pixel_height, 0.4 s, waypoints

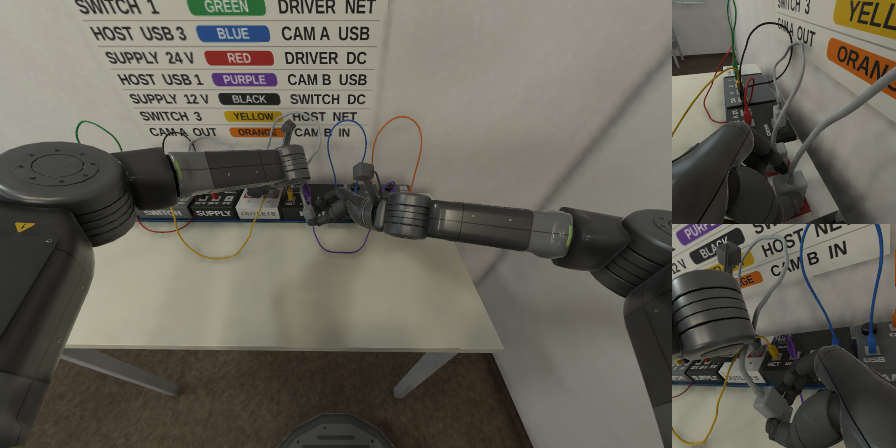R -51 347 379, -84 55 1, 4 3 100, 19, tips 16 28 124, 23 62 125, 7 62 124, -10 43 56, -22 41 51. L -199 378 548, -1 79 62, 100 5 -4, 8, tips 17 -29 124, 17 -60 126, 7 -45 63, -10 -43 56, -22 -42 51. Base. Head 0 35. Camera 466, 0 70 71, 100 0 0

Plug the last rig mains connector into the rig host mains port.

R313215119500500500485t500517495i499491497m499493497r500499500l500500500 L267187077500500500492t502468487i505531485m500500500r500500500l500500501 B500500500
